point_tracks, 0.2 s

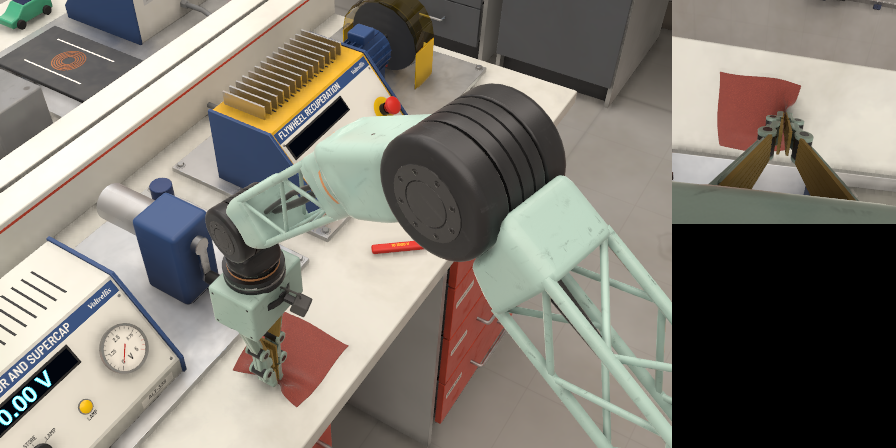R -108 240 1342, 3 72 70, -55 59 -58, 2. Camera 1130, -3 -71 -70
0: (261.8, 323.2, 1.259)
1: (272.8, 364.8, 1.349)
2: (264.7, 374.2, 1.336)

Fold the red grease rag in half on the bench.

0: (267.9, 307.8, 1.258)
1: (274.8, 354.8, 1.342)
2: (267.4, 362.7, 1.329)
